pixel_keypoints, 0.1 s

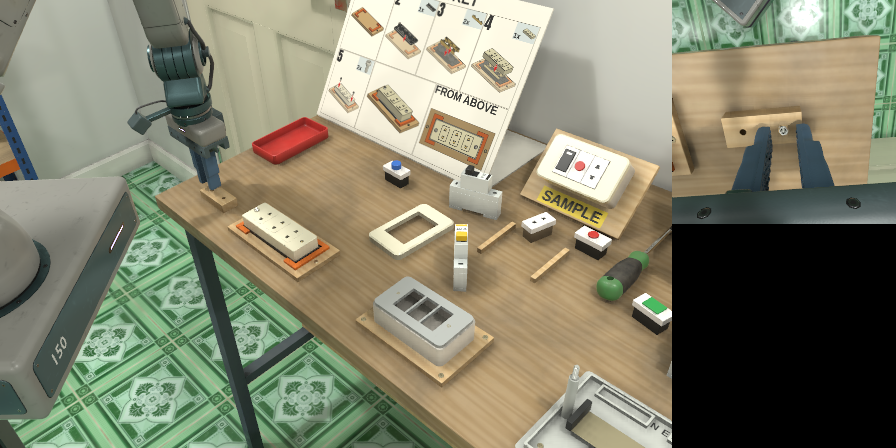R -217 -78 1106, 9 78 62, -67 -42 62, 20. Camera 636, -9 -79 -61

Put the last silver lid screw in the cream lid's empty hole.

R358346505
